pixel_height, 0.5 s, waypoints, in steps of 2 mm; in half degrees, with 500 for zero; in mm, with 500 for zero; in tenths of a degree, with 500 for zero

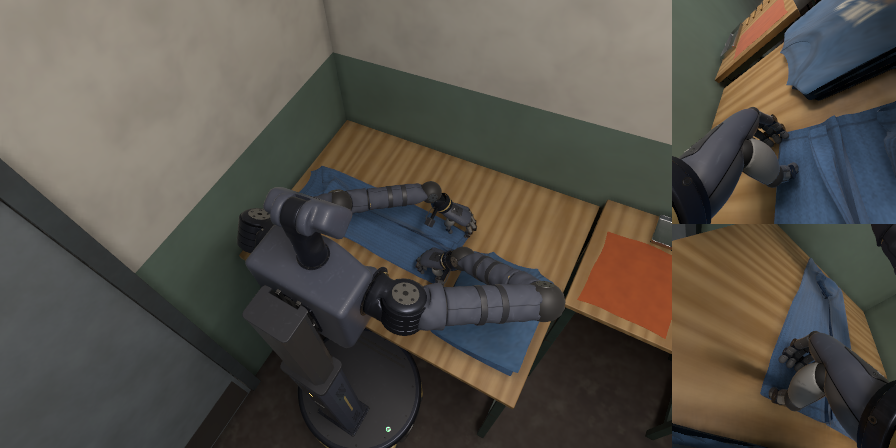R 93 1425 706, 1 100 0, -78 0 62, 41, tips 15 18 125, 21 74 125, 4 74 125, -12 74 122, -28 77 109. L 211 1425 861, 1 100 0, -95 1 31, 40, tips 15 -19 124, 21 -74 125, 4 -74 125, -13 -75 122, -28 -77 109. Base. Camera 2243, -14 83 55, 99 16 0

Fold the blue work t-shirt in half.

R428273408500500500487t500507500i500495500m500493501r500491500l500492500 L457232407500500500489t500495500i500505500m500507500r500507500l500508500 B500500500
